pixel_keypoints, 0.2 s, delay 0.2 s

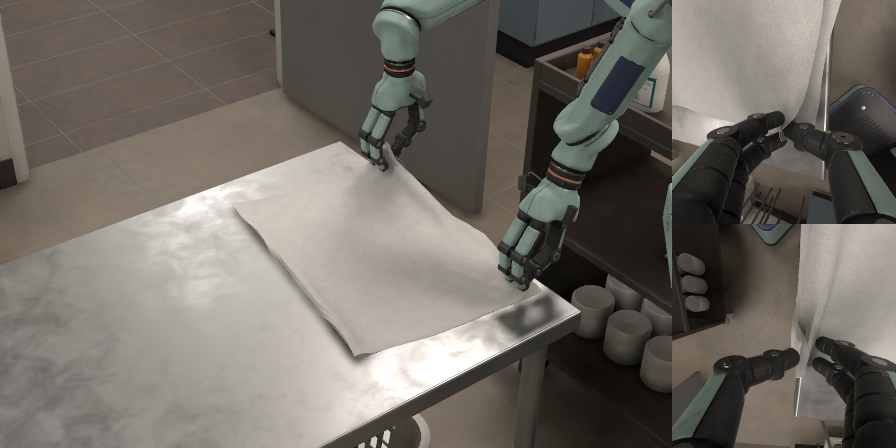R 126 -148 2234, 3 81 58, -81 35 -46, 20, tips 0 8 164, 15 50 178, -15 51 178. L 316 88 1906, -32 89 34, 75 2 66, 0, tips 0 10 175, 15 -8 176, -15 -7 176. Camera 1191, 0 -82 -57

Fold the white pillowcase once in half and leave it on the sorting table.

R562312501568386500555395501t500500500i500500500m500500500 L710482500t500498499i500502499m500501500
